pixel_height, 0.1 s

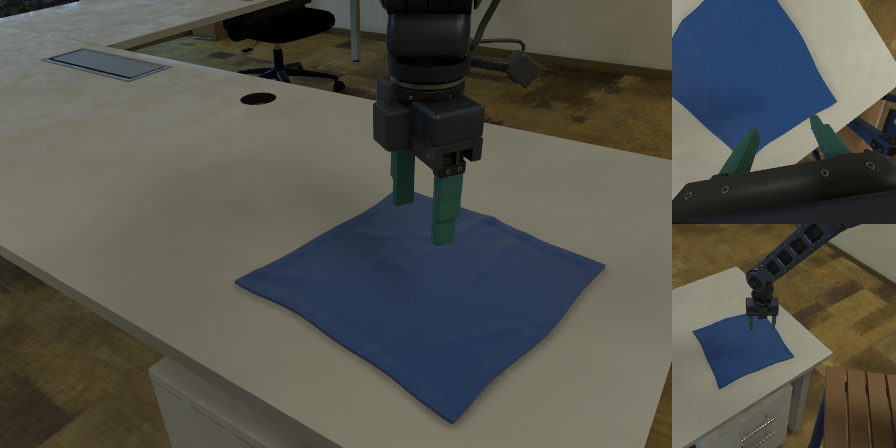R 71 289 481, 0 100 0, 36 0 -93, 70. Camera 441, -2 53 85, 100 4 0

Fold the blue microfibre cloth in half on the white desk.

R461234123500483500489
